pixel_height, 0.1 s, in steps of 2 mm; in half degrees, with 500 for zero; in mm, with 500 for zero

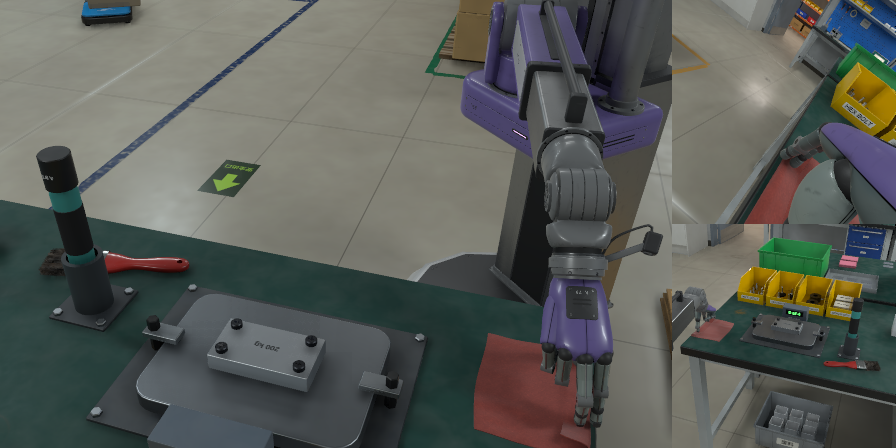R 305 603 544, 10 99 -3, -21 -1 -98, 80, tips 15 0 122, 24 95 122, 6 95 123, -9 31 79, -18 32 71. Camera 1425, 0 56 83, 100 -1 0

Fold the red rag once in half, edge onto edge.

R581387409500500500501t500500500i500500501m500500500r500500499l500500500
